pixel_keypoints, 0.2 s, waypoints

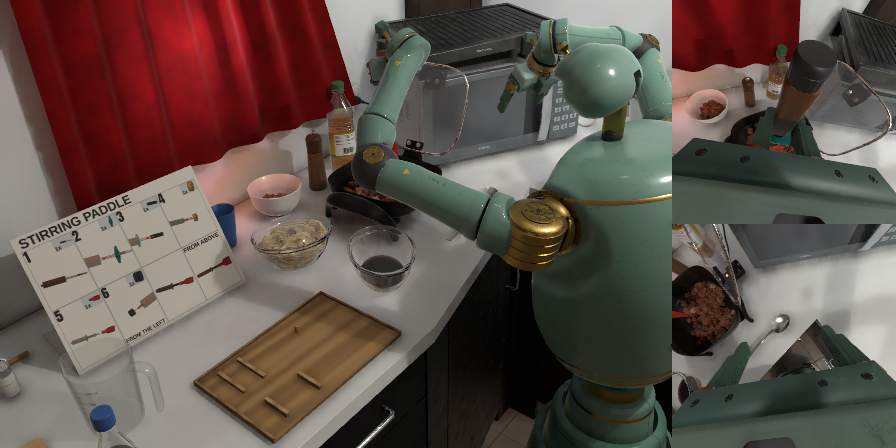R 453 -298 1620, -14 53 84, 91 -26 32, 98. L 113 -347 1584, -18 7 98, 96 -21 19, 26. Base. Camera 1801, -8 -86 -51

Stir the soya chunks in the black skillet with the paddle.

R701265500 L559260500550282498542285502 B500500500
